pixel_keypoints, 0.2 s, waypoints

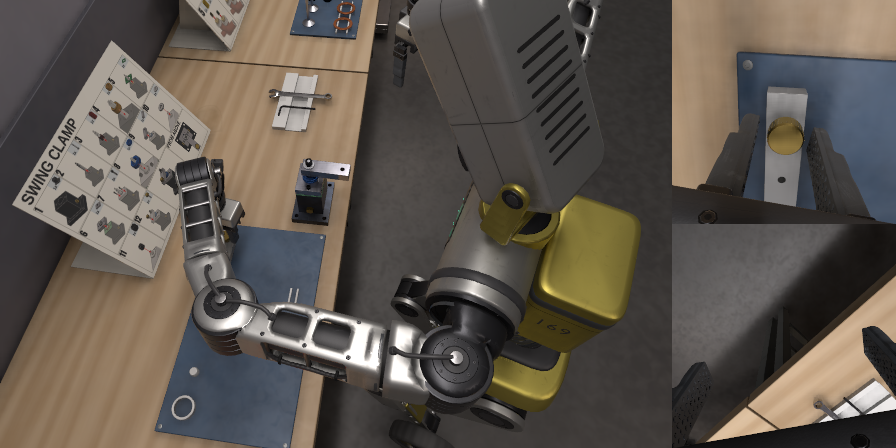R 167 -332 954, 2 50 86, -65 66 -37, 110. L -239 22 982, 3 50 86, 95 25 -17, 37. Base. Camera 898, -2 -50 -87

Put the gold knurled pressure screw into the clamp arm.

R587184500 L375469500393516503384512497 B500500500
